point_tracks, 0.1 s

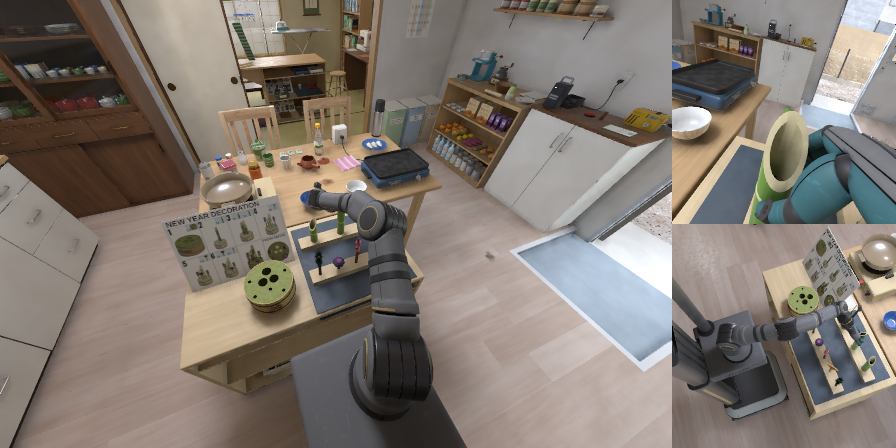R 24 -69 949, -9 21 97, 98 -13 12, 29, tips 13 17 104, 18 58 105, 3 58 105. Base. Camera 847, 0 -68 -73
0: (344.6, 197.7, 0.832)
1: (335.1, 207.4, 0.946)
2: (346.4, 206.0, 0.952)
3: (0.013, 0.017, 0.104)
4: (0.018, 0.058, 0.105)
5: (0.003, 0.058, 0.105)
base: (0.000, 0.000, 0.000)

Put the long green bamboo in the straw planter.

0: (344.6, 196.3, 0.827)
1: (336.8, 206.0, 0.942)
2: (344.6, 205.0, 0.946)
3: (0.014, 0.033, 0.101)
4: (0.017, 0.049, 0.103)
5: (0.003, 0.052, 0.104)
